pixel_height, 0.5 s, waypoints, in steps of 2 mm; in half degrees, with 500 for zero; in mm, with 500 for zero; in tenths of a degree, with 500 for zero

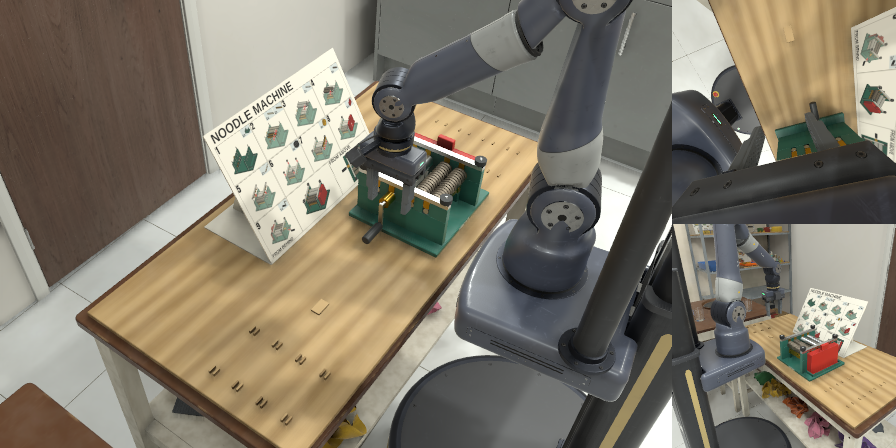R 107 819 930, 1 100 -1, -82 1 58, 60. Base. Camera 1791, 1 69 73, 100 -1 0

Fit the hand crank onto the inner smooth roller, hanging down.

done
